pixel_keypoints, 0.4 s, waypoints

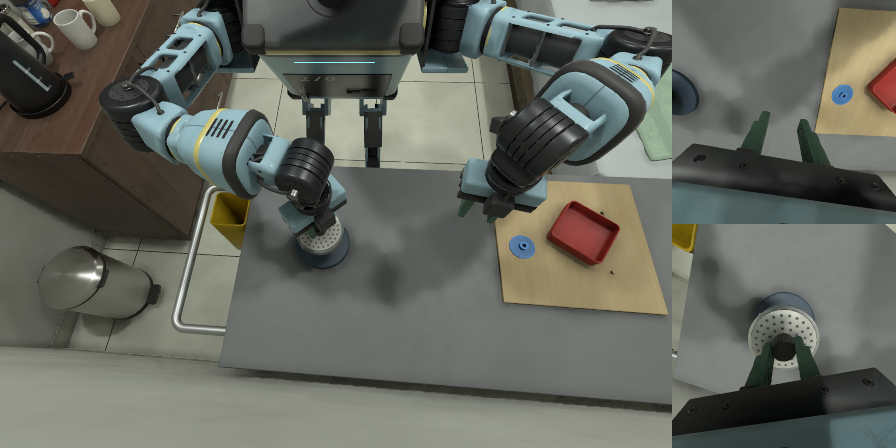R -34 6 657, 5 39 92, 80 -57 20, 29. L 252 -20 578, 5 39 92, 96 22 -14, 40. Base. Camera 709, -5 -39 -92

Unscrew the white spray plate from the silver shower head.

R474461499480509501482496498 L669428499 B500500500
